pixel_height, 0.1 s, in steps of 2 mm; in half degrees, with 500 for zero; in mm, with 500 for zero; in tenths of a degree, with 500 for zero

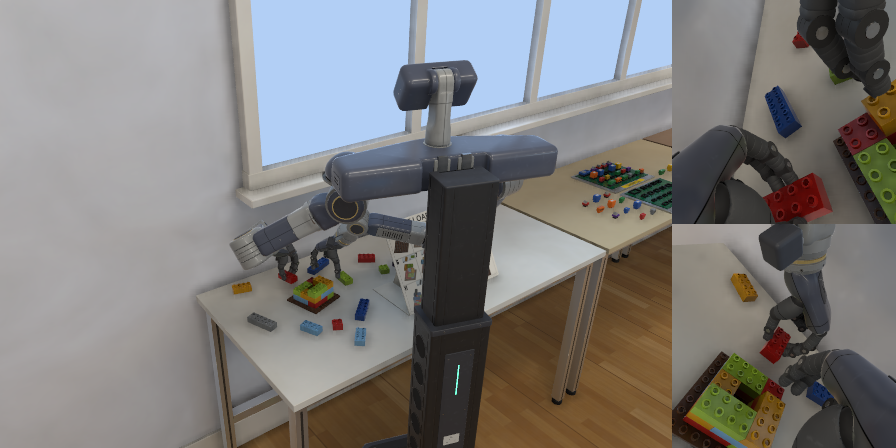R -40 1018 1664, 0 100 0, -79 -1 61, 79, tips 17 1 125, 24 95 126, 7 95 126, -10 40 66, -21 39 59. L -176 1087 1750, 0 100 1, -54 1 -84, 26, tips 15 -25 124, 24 -65 125, 7 -67 125, -10 -42 56, -22 -42 51. Base. Camera 1917, 0 46 89, 100 1 0

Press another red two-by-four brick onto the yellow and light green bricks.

R335272454500500499502t499498499m500500500r500500500l500500500 L293272429499497500485t504466487i498516494m499517493r500501501l500500500 B500500500
